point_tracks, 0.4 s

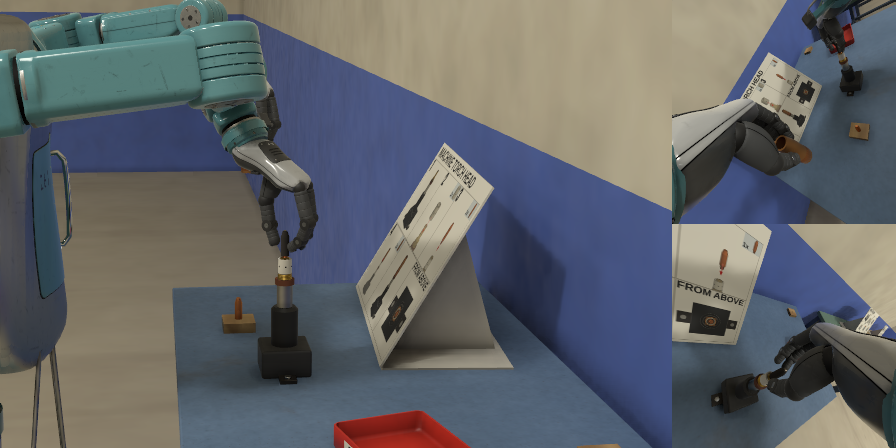R -69 20 1543, -1 97 22, 78 15 -60, 24, tips 15 27 124, 24 66 125, 7 66 125. L -143 -137 1845, -1 98 22, -87 -12 48, 18, tips 16 -30 124, 24 -63 125, 7 -62 124. Base. Camera 545, 2 -98 -22
0: (285.0, 151.4, 1.516)
1: (272.7, 235.1, 1.557)
2: (297.1, 240.1, 1.530)
3: (0.015, 0.027, 0.124)
4: (0.024, 0.066, 0.125)
5: (0.007, 0.066, 0.125)
10: (248.1, 66.3, 1.819)
11: (238.9, 138.6, 1.855)
12: (258.3, 140.6, 1.836)
13: (0.016, -0.030, 0.124)
14: (0.024, -0.063, 0.125)
15: (0.007, -0.062, 0.124)
base: (0.000, 0.000, 0.000)

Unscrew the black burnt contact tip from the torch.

0: (284.7, 152.4, 1.517)
1: (282.9, 234.9, 1.565)
2: (284.8, 242.4, 1.521)
10: (248.2, 66.1, 1.819)
11: (242.7, 138.8, 1.851)
12: (254.4, 140.0, 1.840)
13: (0.018, -0.056, 0.114)
14: (0.021, -0.049, 0.120)
15: (0.006, -0.050, 0.117)
